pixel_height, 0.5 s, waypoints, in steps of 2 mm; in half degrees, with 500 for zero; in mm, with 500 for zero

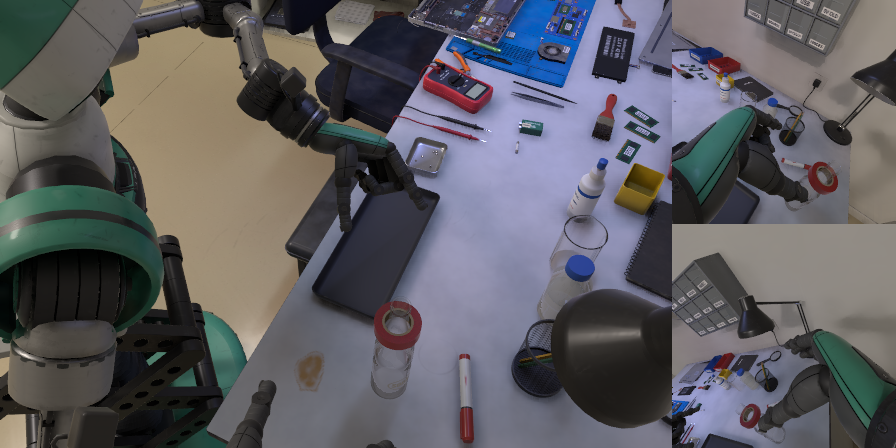R -13 515 189, 47 41 78, 86 -3 -50, 96, tips 15 -12 123, 21 106 124, 4 106 125, -13 107 122, -28 104 102. L 61 610 506, 27 57 -77, -94 0 -33, 63, tips 15 6 124, 15 -100 125, 6 -43 74, -10 -40 66, -21 -39 59. Camera 1636, 0 78 62, 100 0 0

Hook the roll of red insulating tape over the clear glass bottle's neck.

done
